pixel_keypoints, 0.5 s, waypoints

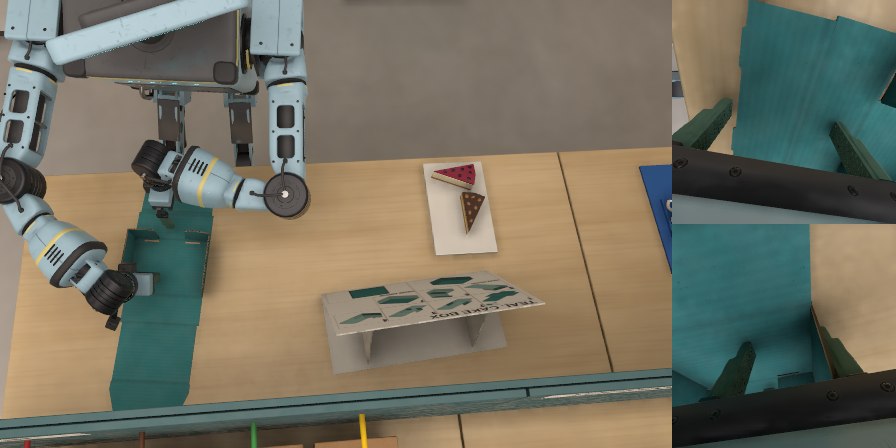R -469 127 1362, -5 -6 100, -100 -3 -5, 68. L -411 -53 1437, -4 41 91, -3 91 -41, 110. Base. Camera 2090, 5 -37 -93

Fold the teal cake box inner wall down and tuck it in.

R291592509326580509286578507 L326435502334504502341436502 B500500500
